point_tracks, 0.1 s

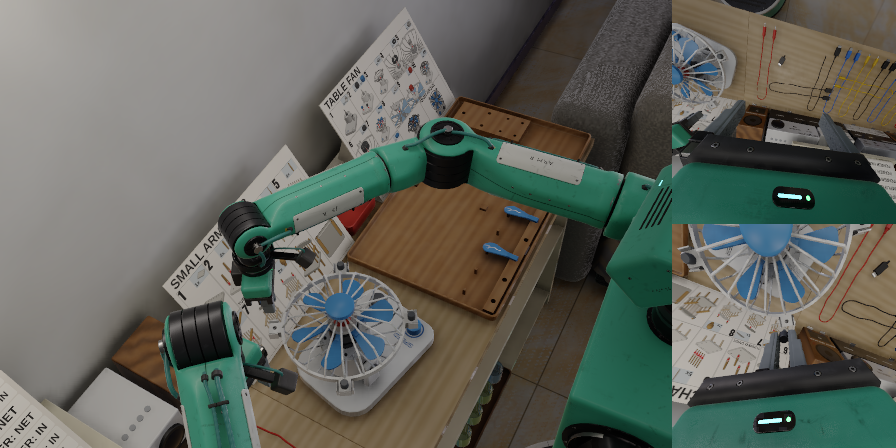R -122 142 1287, 11 64 76, 2 76 -64, 13. L -130 261 969, 11 64 76, -47 71 -52, 110. Base. Camera 1322, -10 -64 -76
0: (255.3, 261.6, 1.196)
1: (268.6, 293.4, 1.298)
2: (267.8, 308.7, 1.276)
10: (219.8, 371.9, 0.877)
11: (213.1, 455.3, 0.935)
12: (264.8, 374.6, 1.003)
base: (0.000, 0.000, 0.000)

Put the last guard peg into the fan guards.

0: (255.7, 270.3, 1.208)
1: (268.5, 304.2, 1.306)
2: (268.0, 313.5, 1.293)
10: (219.8, 371.7, 0.878)
11: (213.1, 455.1, 0.935)
12: (264.8, 374.5, 1.003)
